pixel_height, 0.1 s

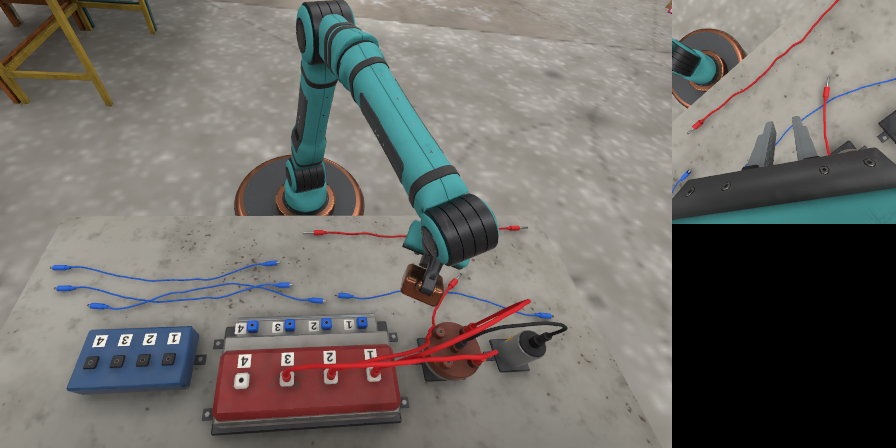R 233 554 341, 15 91 38, 92 1 -40, 24. Base. Camera 720, 6 81 59, 100 -8 0

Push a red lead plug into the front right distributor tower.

R446257143501535499500 B500500500
